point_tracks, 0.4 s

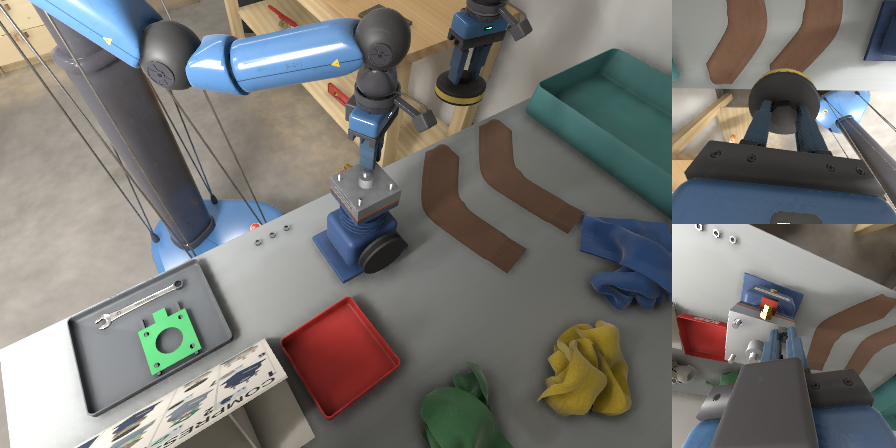R 62 -120 701, 0 57 82, 48 -72 50, 12. L 267 -314 803, 0 57 82, -93 31 -21, 36. Base. Camera 1589, 0 -57 -82
0: (375.0, 102.3, 0.602)
1: (365.5, 162.5, 0.693)
2: (373.1, 151.2, 0.709)
10: (481.4, 13.7, 0.705)
11: (451.7, 75.3, 0.797)
12: (474.8, 69.3, 0.809)
base: (0.000, 0.000, 0.000)

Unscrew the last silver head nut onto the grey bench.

0: (374.4, 102.1, 0.602)
1: (364.1, 164.6, 0.689)
2: (374.4, 149.4, 0.711)
10: (481.3, 13.4, 0.704)
11: (459.2, 73.2, 0.801)
12: (467.4, 71.1, 0.805)
